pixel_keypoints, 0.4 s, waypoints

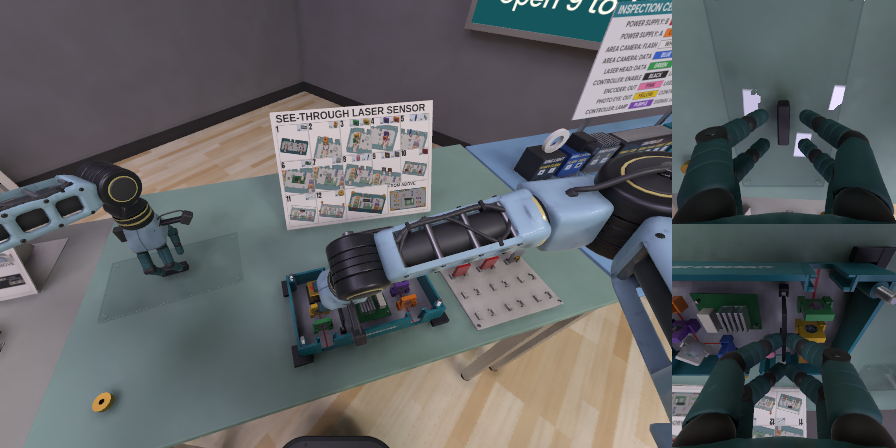R 2 139 521, -11 40 91, -96 20 -20, 0, tips 19 -7 131, 19 7 131, -19 6 130, -19 -4 130. L -380 83 605, 0 68 73, 34 69 -64, 32, tips 18 24 131, 19 -24 131, -19 -24 131, -19 24 131. Base. Head 0 47. Camera 550, 0 -68 -73

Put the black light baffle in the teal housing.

R509590515505605512495608511t500514493i500477488m500482490r500518490 L307499500334568496335538504i500500500m500500500r500500500 B500500500 E500500
